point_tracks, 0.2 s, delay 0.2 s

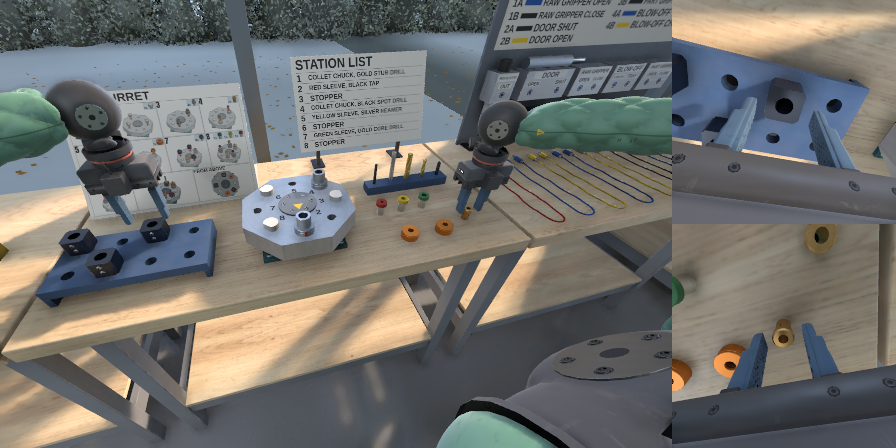R 335 -44 691, 0 76 65, 98 -13 15, 39. L -390 -19 566, 0 76 65, 96 -17 20, 58. Base. Camera 458, 0 -76 -65
0: (485.6, 162.4, 0.612)
1: (457.7, 206.9, 0.686)
2: (478.9, 204.1, 0.695)
10: (114.7, 160.8, 0.488)
11: (166.0, 210.5, 0.574)
12: (124.3, 216.8, 0.558)
base: (0.000, 0.000, 0.000)

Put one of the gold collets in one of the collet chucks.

0: (485.5, 162.2, 0.612)
1: (464.7, 205.7, 0.689)
2: (471.9, 204.8, 0.692)
10: (114.7, 160.8, 0.488)
11: (166.0, 210.4, 0.574)
12: (124.4, 216.8, 0.559)
